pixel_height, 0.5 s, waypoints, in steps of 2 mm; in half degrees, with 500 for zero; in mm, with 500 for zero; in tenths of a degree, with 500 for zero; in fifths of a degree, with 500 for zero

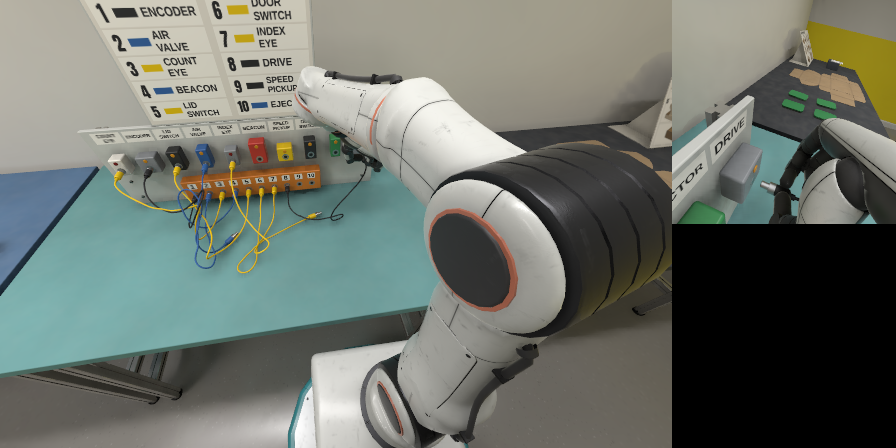R 83 417 612, -6 93 37, 99 0 15, 0, tips 24 51 154, 26 79 157, 9 64 89, -14 61 79, -31 60 72. Base. Head -8 49. Camera 1410, 0 75 66, 100 0 0

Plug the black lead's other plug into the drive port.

R362158496499499500501t500504498i500496498m500500500r500500500l500500500 B500500500 E501500
